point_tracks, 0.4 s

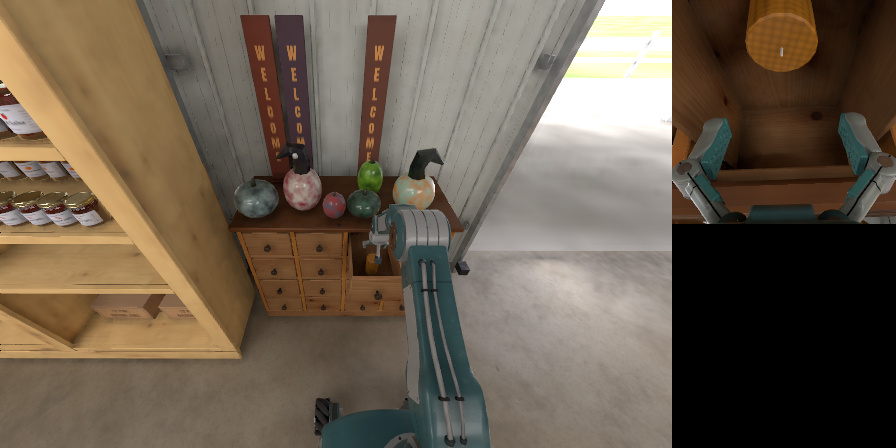R 159 94 996, 0 44 90, -100 -2 1, 70. Base. Head 0 42. Camera 1490, 0 -74 -67
0: (377.9, 234.1, 0.888)
1: (384.2, 245.9, 0.995)
2: (362.6, 245.5, 0.996)
base: (0.000, 0.000, 0.000)
head: (-0.001, 0.732)

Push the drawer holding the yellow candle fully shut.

0: (381.9, 238.5, 0.807)
1: (379.7, 250.7, 0.914)
2: (373.4, 250.6, 0.915)
head: (0.001, 0.733)
